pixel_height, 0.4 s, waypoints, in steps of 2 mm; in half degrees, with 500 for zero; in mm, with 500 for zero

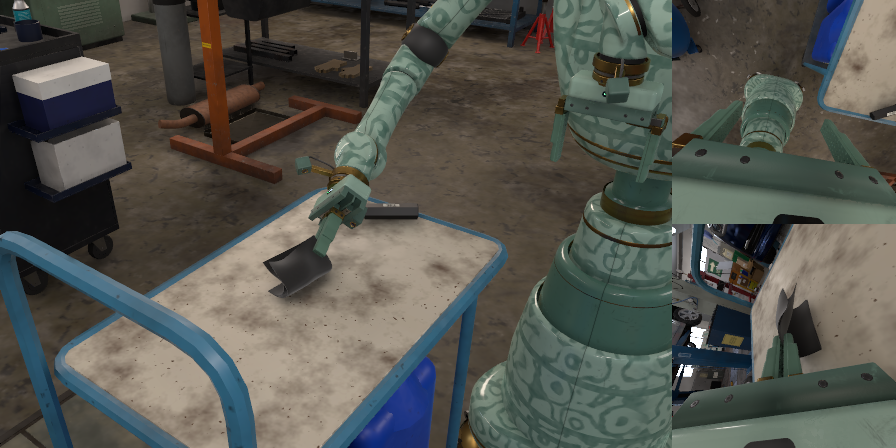R -28 544 843, -34 38 -86, -51 69 51, 3. L 376 384 825, 0 100 0, -81 0 58, 110. Camera 1353, 0 51 86, 100 0 0

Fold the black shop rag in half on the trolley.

R315250403494502473497 L597161484
